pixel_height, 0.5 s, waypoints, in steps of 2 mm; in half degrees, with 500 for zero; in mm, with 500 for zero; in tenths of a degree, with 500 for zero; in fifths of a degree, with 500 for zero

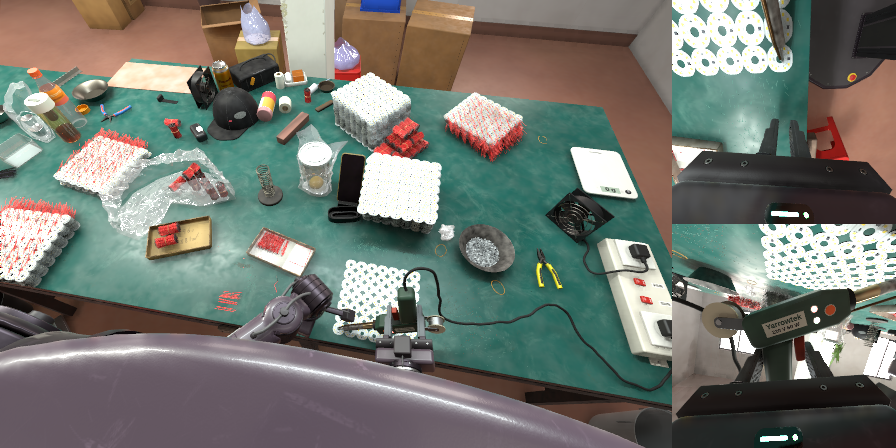R 153 675 191, 15 23 96, -95 30 8, 54. L -76 785 202, -13 99 3, -33 -1 -95, 15. Base. Head 12 58. Camera 1567, 0 85 53, 100 0 0

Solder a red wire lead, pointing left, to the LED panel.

R404311446500500500490 L288306392494563494500 B500500500 E500500
